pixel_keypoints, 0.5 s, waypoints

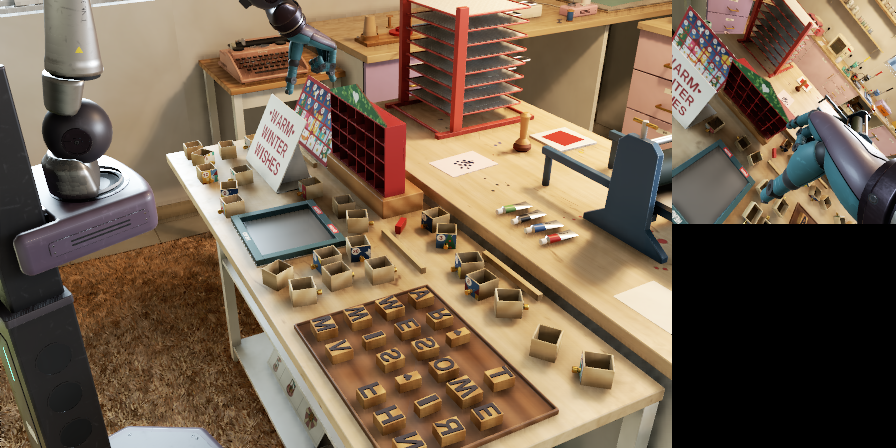R -50 -294 1424, 2 88 48, 75 -33 57, 72, tips 15 -12 123, 15 105 124, 6 44 74, -10 40 67, -22 39 60. Base. Camera 788, -3 -87 -49

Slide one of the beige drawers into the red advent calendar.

R473200496460293498490280496t500505501i500492501m500500500r500500500l500500500 B500500500
